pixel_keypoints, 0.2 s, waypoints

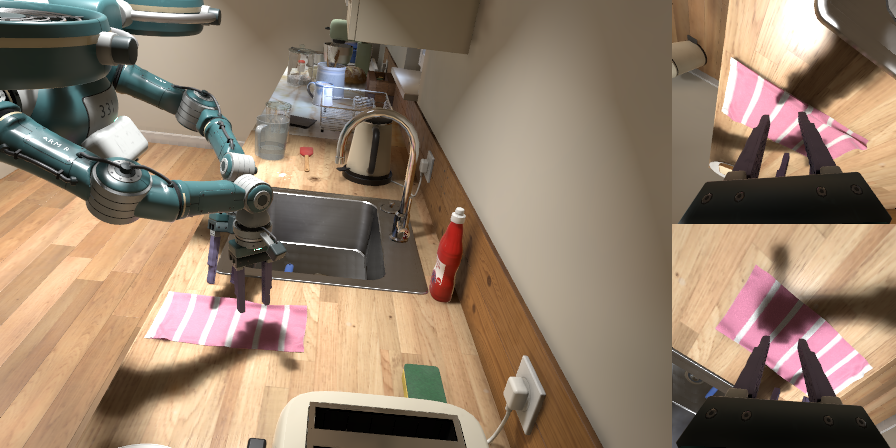R -160 152 1000, -6 89 44, -83 20 -52, 41. L -234 111 1065, -15 98 10, 78 6 62, 41. Camera 1576, 11 -89 -45

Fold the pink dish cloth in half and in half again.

R399558464415630471380629493 L405505502416592485383588510
